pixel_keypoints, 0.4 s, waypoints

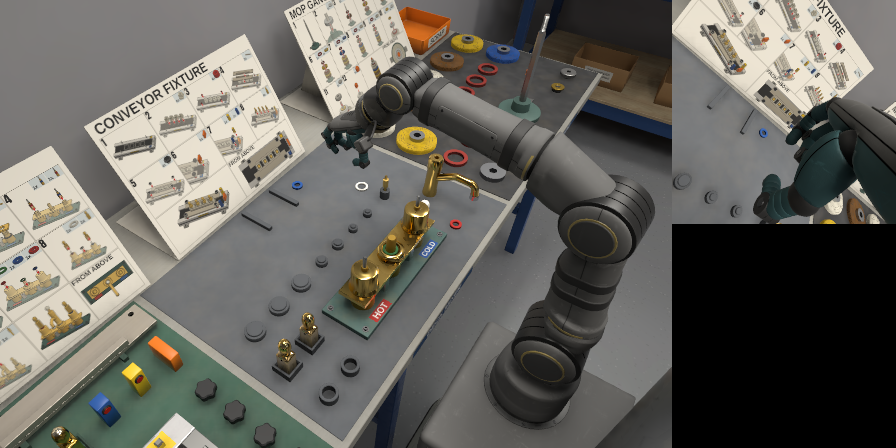R 18 -114 898, 3 67 74, -72 -50 48, 22, tips 13 15 91, 13 64 92, 5 37 62. Base. Camera 779, -1 -69 -72

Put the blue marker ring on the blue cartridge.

R474337666483419649469404647t500500500i500499500m500500500 B500500500
